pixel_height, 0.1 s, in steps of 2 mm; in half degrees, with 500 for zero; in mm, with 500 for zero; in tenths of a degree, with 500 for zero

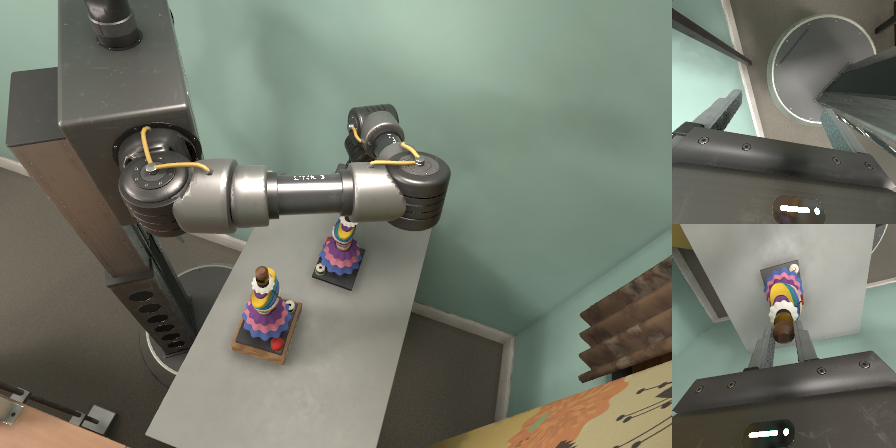R 127 898 623, 0 100 0, -95 0 32, 27. L -360 1298 775, 35 93 -11, -67 16 -72, 110. Base. Camera 1967, 8 84 53, 100 -9 0

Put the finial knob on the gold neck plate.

R351205535500543500491 L194227335 B500500500
